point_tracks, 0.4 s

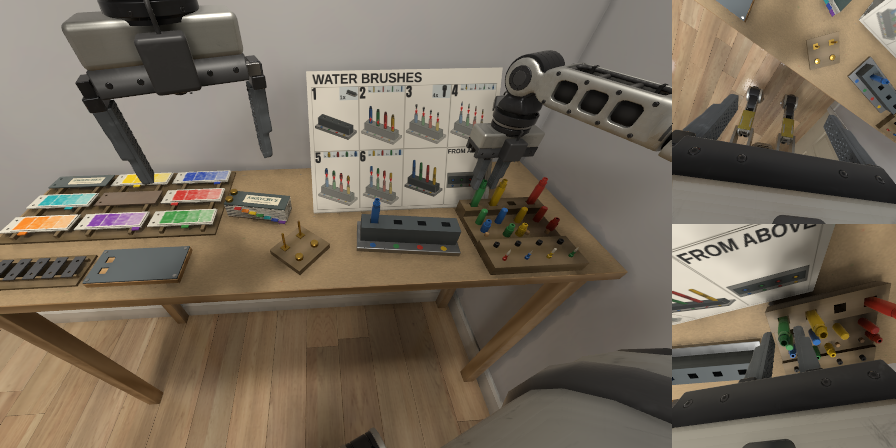R 312 -88 584, 0 71 71, 100 -4 4, 26. L -135 -71 291, 0 71 71, 91 -29 29, 110. Camera 447, 0 -71 -71
0: (508.2, 127.1, 0.499)
1: (472.6, 181.8, 0.583)
2: (493.8, 180.9, 0.585)
10: (153.9, 12.5, 0.206)
11: (267.6, 142.2, 0.309)
12: (137.4, 169.4, 0.272)

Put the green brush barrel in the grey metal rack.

0: (505.8, 132.8, 0.506)
1: (471.0, 185.9, 0.590)
2: (491.9, 185.1, 0.592)
10: (154.2, 12.6, 0.206)
11: (267.8, 142.2, 0.310)
12: (137.6, 169.4, 0.272)
